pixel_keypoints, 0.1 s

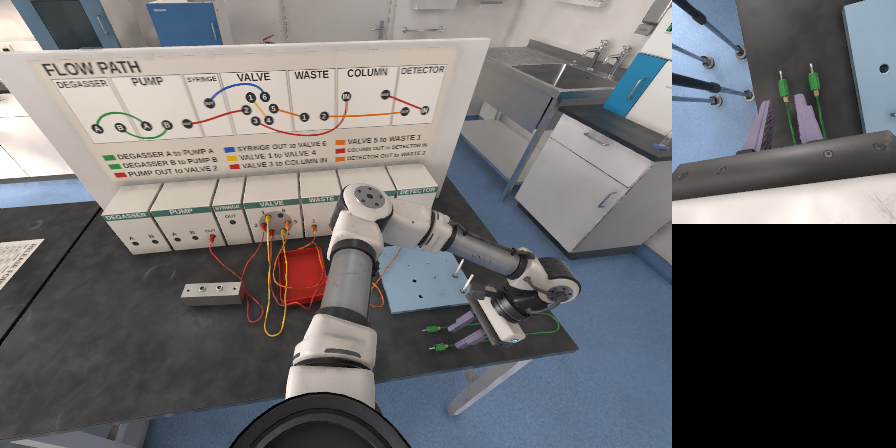R 275 251 607, -49 67 55, -14 -69 71, 26. Base. Head -8 44. Camera 659, 0 -72 -69

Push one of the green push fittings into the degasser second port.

R661628510622682509613652509
